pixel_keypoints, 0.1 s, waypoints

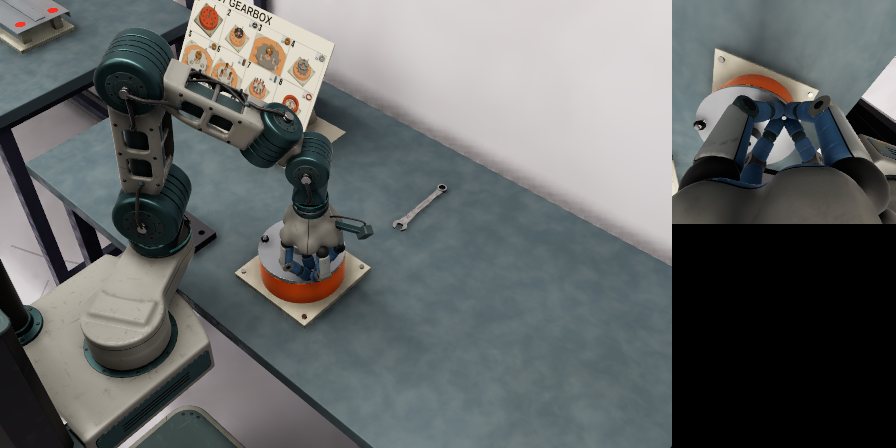R -42 82 1324, 0 69 72, -91 30 -29, 7, tips 0 -13 156, 13 0 157, 0 13 157, -12 0 157. Base. Camera 1966, 0 -69 -72

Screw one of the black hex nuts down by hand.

R475499500485564499467568502t500497501i502500500m500503500r498500500 B500500500
